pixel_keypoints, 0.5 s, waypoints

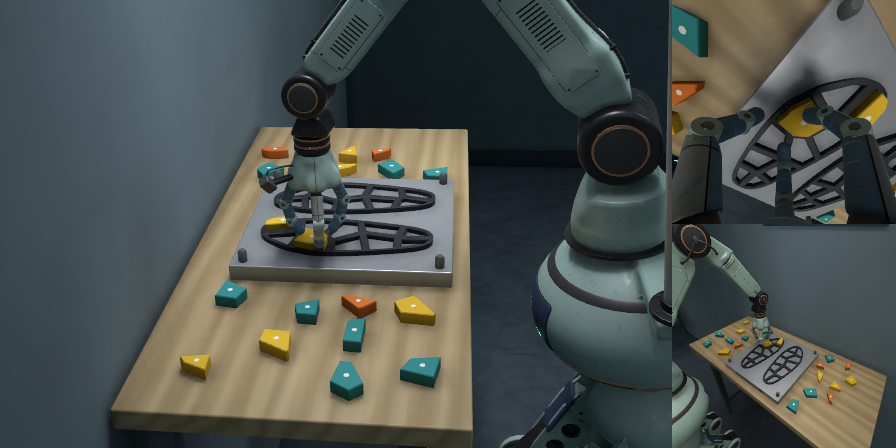R -32 11 1486, 4 88 47, -9 -47 88, 50, tips 0 -34 146, 28 16 146, -28 16 146. Base. Camera 784, -4 -88 -47

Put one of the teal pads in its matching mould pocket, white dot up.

R522469407537584414511559407t500502501i500500500m500500500 B500500500
